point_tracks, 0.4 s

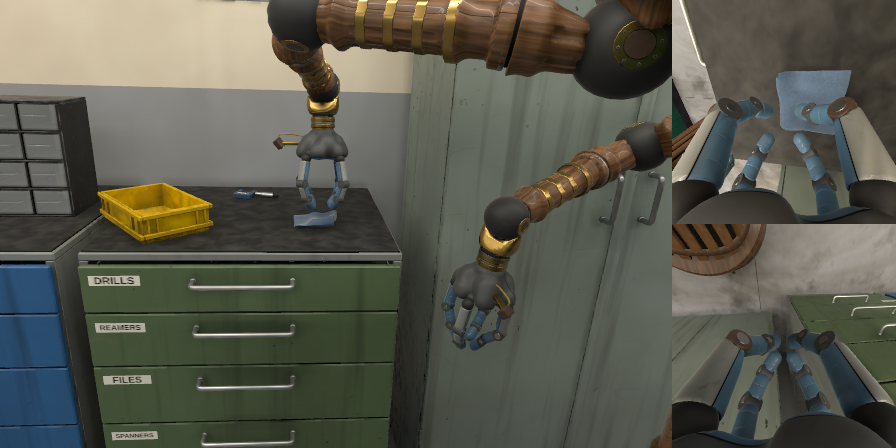R 278 241 1001, -15 90 42, -73 -39 56, 20, tips 0 -20 179, 20 0 179, 0 20 179, -19 0 179. L -36 -57 1194, -2 98 18, -75 -13 64, 50, tips 0 35 179, 35 0 179, 0 -35 179, -35 0 179. Camera 1344, 3 -95 -31
0: (481.3, 289.1, 0.951)
1: (473.9, 341.2, 0.990)
2: (457.0, 331.4, 1.013)
3: (0.000, -0.020, 0.179)
4: (0.020, 0.000, 0.179)
5: (0.000, 0.020, 0.179)
6: (-0.019, 0.000, 0.179)
10: (321.5, 152.7, 1.172)
11: (310.9, 199.0, 1.216)
12: (331.2, 201.9, 1.171)
13: (0.000, 0.035, 0.179)
14: (0.035, 0.000, 0.179)
15: (0.000, -0.035, 0.179)
16: (-0.035, 0.000, 0.179)

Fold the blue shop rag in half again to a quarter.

0: (481.6, 289.0, 0.951)
1: (474.3, 341.3, 0.989)
2: (457.2, 331.3, 1.012)
6: (-0.020, 0.000, 0.179)
10: (316.6, 158.9, 1.201)
11: (311.8, 202.9, 1.259)
12: (331.2, 205.6, 1.213)
13: (0.000, 0.034, 0.179)
